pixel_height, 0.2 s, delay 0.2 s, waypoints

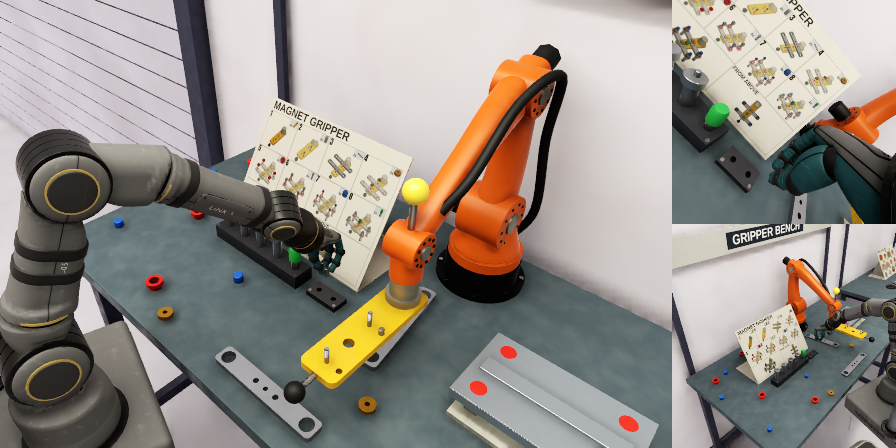R -14 666 759, 3 100 1, 68 -3 73, 3, tips 13 33 104, 17 47 105, 3 50 105. Base. Camera 782, 1 60 80, 100 -1 0

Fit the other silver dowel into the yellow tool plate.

R312255190500500502497t500505498i500497499m500497499 B501500500
